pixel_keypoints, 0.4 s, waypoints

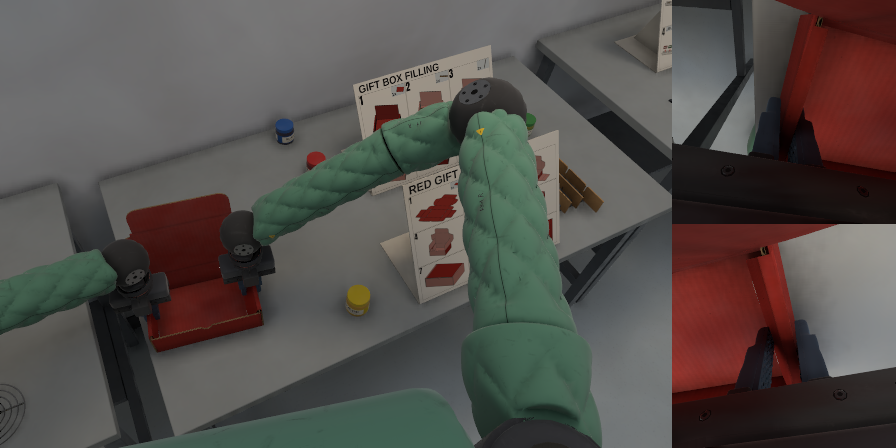R -193 144 1182, -5 61 79, 95 -20 22, 22. L -403 198 1140, -4 60 80, 96 -21 21, 9. Base. Camera 1076, 4 -61 -80

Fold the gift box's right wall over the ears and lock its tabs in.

R412550503410596504424591502 L302593503322633502312637503 B500500500
